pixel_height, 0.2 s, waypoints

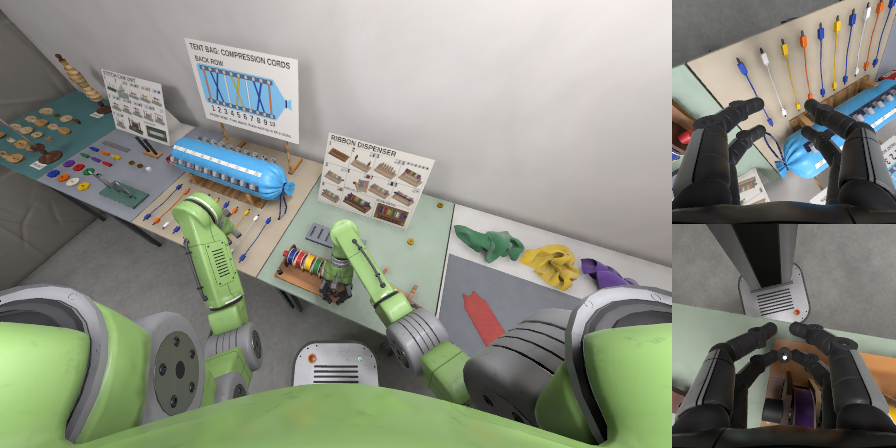R -2 765 201, -10 88 -46, -98 -1 21, 12, tips 18 -14 147, 18 14 146, -18 14 147, -18 -14 147. L -365 625 384, -25 88 40, -67 -45 58, 44, tips 18 30 147, 18 -30 147, -18 -30 147, -18 30 147. Base. Head 0 57. Camera 823, 0 84 54, 100 0 0

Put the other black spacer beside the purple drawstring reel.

R334296052500500500501t500500500i500500500m500493498r500507498 L223227198500500500500t500499500i500500500m500500500r500500500 B500500500 E499500
